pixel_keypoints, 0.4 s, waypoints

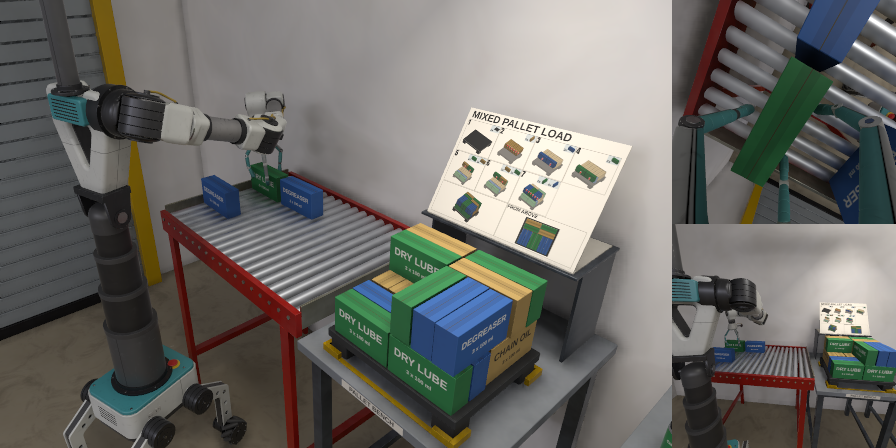R -267 -184 2052, 7 86 51, -77 37 -52, 102, tips 0 -58 200, 49 28 200, -49 28 199. Base. Camera 1674, 0 -89 -46

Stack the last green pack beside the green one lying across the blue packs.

R426384500441422497419433503t500515501i491495500m509495500 B500500500
